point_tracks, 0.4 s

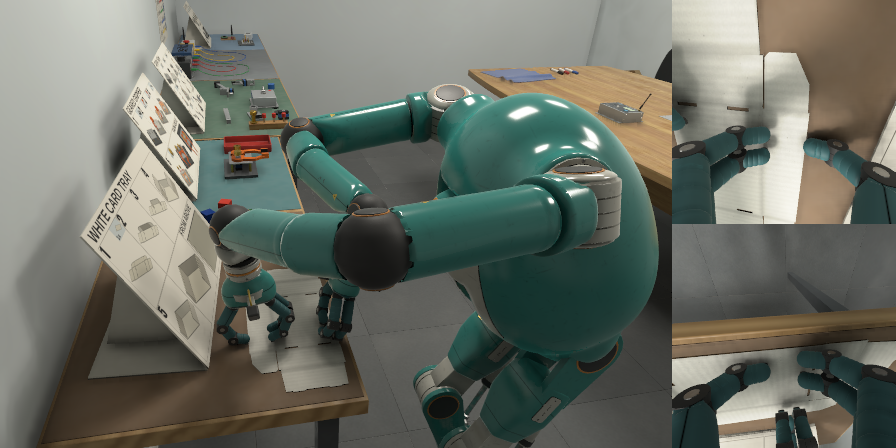R -22 194 963, -33 90 29, 23 37 -90, 25, tips 0 -22 130, 12 20 131, -12 21 131. L -134 205 937, 11 85 51, -97 20 -12, 32, tips 0 28 132, 12 -21 131, -12 -21 131. Base. Camera 629, 2 -88 -47
0: (344.9, 271.7, 0.928)
1: (320.6, 321.8, 0.984)
2: (325.7, 335.4, 0.943)
3: (0.000, -0.022, 0.130)
4: (0.012, 0.020, 0.131)
5: (-0.012, 0.021, 0.131)
10: (246.7, 284.2, 0.876)
11: (245.7, 340.7, 0.934)
12: (274.3, 334.1, 0.941)
13: (0.000, 0.028, 0.132)
14: (0.012, -0.021, 0.131)
15: (-0.012, -0.021, 0.131)
base: (0.000, 0.000, 0.000)

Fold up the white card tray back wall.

0: (344.4, 276.0, 0.933)
1: (320.2, 325.2, 0.989)
2: (325.5, 339.8, 0.946)
3: (0.000, -0.022, 0.132)
4: (0.012, 0.023, 0.134)
10: (245.2, 285.3, 0.875)
11: (250.7, 340.7, 0.934)
12: (269.7, 336.0, 0.938)
13: (0.000, 0.018, 0.129)
